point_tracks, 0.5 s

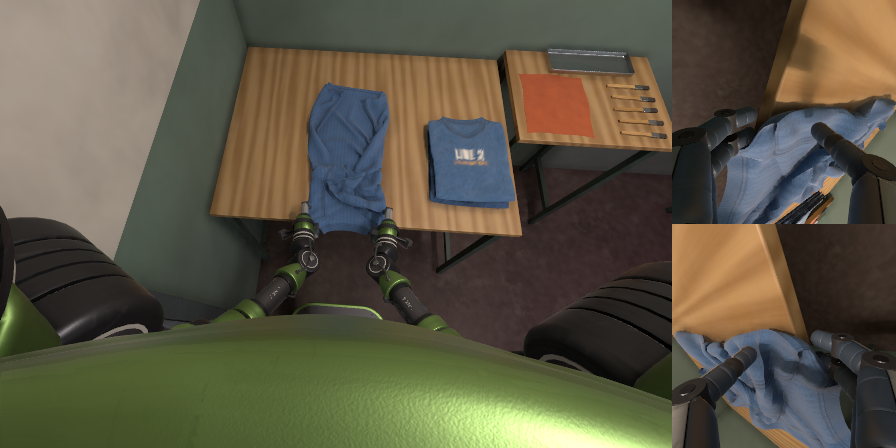R 150 -5 1022, 1 -30 95, -29 91 29, 53, tips 0 -36 145, 12 34 147, -12 35 147. L -84 -22 1030, 9 -30 95, -18 -94 -28, 53, tips 0 36 146, 12 -34 147, -12 -34 147. Base. Camera 977, 0 -35 -94
0: (385.4, 233.5, 0.907)
1: (383.7, 211.4, 1.011)
2: (376.3, 231.3, 1.032)
3: (0.000, -0.036, 0.145)
4: (0.012, 0.034, 0.147)
5: (-0.012, 0.035, 0.147)
10: (303.6, 227.6, 0.916)
11: (307.9, 206.0, 1.019)
12: (312.4, 226.5, 1.040)
13: (0.000, 0.036, 0.146)
14: (0.012, -0.034, 0.147)
15: (-0.012, -0.034, 0.147)
base: (0.000, 0.000, 0.000)

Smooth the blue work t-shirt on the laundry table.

0: (385.5, 233.3, 0.900)
1: (383.4, 211.9, 1.005)
2: (376.6, 230.3, 1.024)
3: (0.000, -0.031, 0.145)
4: (0.012, 0.029, 0.147)
5: (-0.012, 0.030, 0.147)
10: (303.4, 226.9, 0.908)
11: (307.9, 206.0, 1.012)
12: (312.1, 225.0, 1.031)
13: (0.000, 0.031, 0.146)
14: (0.012, -0.029, 0.147)
15: (-0.012, -0.029, 0.147)
